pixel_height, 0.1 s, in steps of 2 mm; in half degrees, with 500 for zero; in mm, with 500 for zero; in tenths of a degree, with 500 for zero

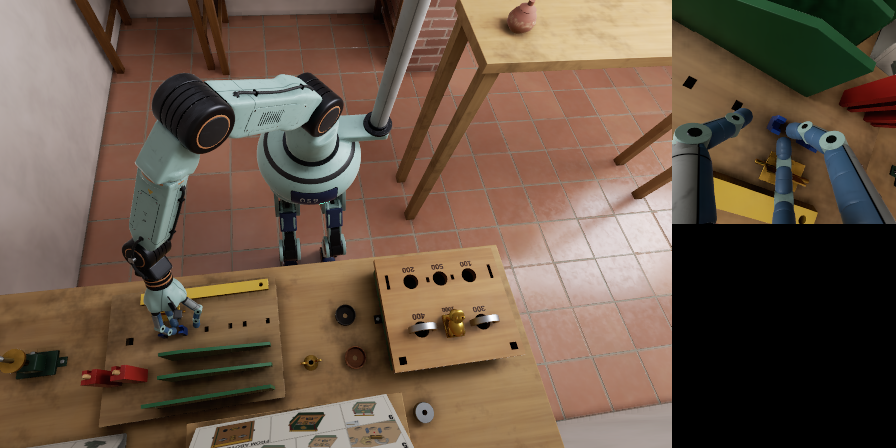R -341 999 177, 7 86 -51, -99 -1 -15, 32, tips 0 -48 147, 10 6 147, -10 6 147. Base. Camera 1870, 6 90 43, 100 -7 0

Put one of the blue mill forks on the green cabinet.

R176328431500500500493t500512500i500500500m500500500 B500500500
